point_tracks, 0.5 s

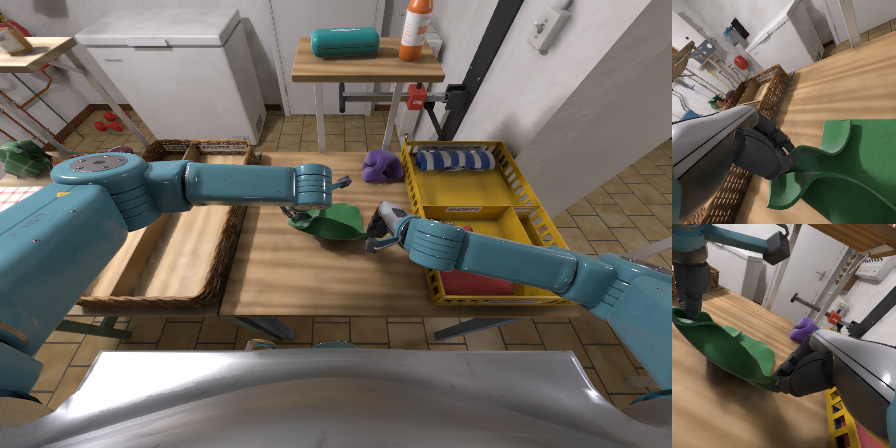R 89 19 555, -30 43 85, 8 -88 47, 0, tips 14 39 125, 20 52 126, 4 50 127. L -106 -25 592, 1 54 84, 74 56 -36, 3, tips 14 -38 123, 22 -56 125, 4 -58 125. Base. Head 0 57. Camera 582, 0 -54 -84
0: (397.0, 206.9, 0.453)
1: (371.0, 234.2, 0.551)
2: (371.1, 226.9, 0.560)
3: (0.014, 0.039, 0.125)
4: (0.020, 0.052, 0.126)
5: (0.004, 0.050, 0.127)
10: (286.5, 182.1, 0.491)
11: (298.1, 215.8, 0.588)
12: (292.1, 211.0, 0.597)
13: (0.014, -0.038, 0.123)
14: (0.022, -0.056, 0.125)
15: (0.004, -0.058, 0.125)
base: (0.000, 0.000, 0.000)
head: (0.001, 1.000)

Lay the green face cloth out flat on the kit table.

0: (395.5, 243.8, 0.465)
1: (370.2, 262.6, 0.565)
2: (370.4, 254.9, 0.574)
3: (0.017, 0.062, 0.117)
4: (0.020, 0.035, 0.120)
5: (0.005, 0.042, 0.122)
10: (287.6, 212.6, 0.502)
11: (298.3, 240.7, 0.599)
12: (293.3, 236.3, 0.607)
13: (0.017, -0.054, 0.117)
14: (0.021, -0.046, 0.121)
15: (0.004, -0.053, 0.123)
